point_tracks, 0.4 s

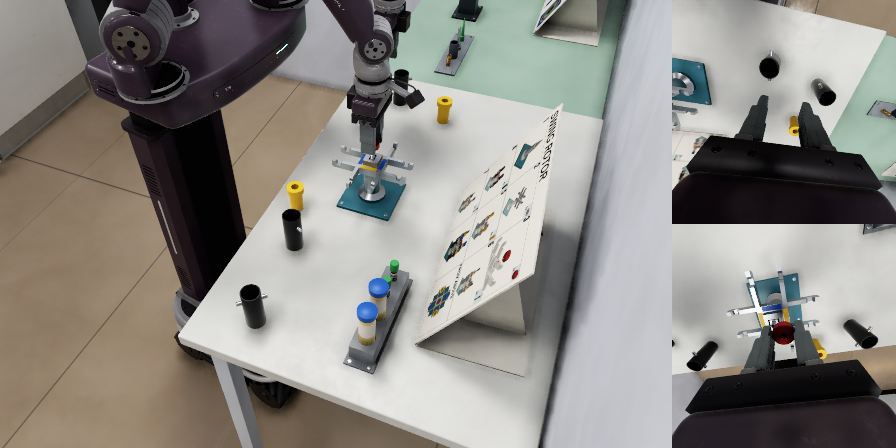R 71 -163 1188, 3 69 72, -38 67 -63, 30. L 117 -381 1372, 3 69 72, 40 -67 62, 44. Base. Camera 920, -3 -69 -73
0: (371.7, 89.4, 1.101)
1: (374.9, 133.7, 1.203)
2: (366.2, 148.4, 1.172)
10: (387.8, 7.3, 1.285)
11: (390.6, 50.2, 1.392)
12: (380.9, 64.0, 1.352)
base: (0.000, 0.000, 0.000)

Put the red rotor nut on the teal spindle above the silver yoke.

0: (374.0, 90.8, 1.123)
1: (374.1, 138.0, 1.217)
2: (371.8, 144.1, 1.204)
10: (387.9, 7.3, 1.285)
11: (390.6, 50.2, 1.391)
12: (381.0, 64.0, 1.352)
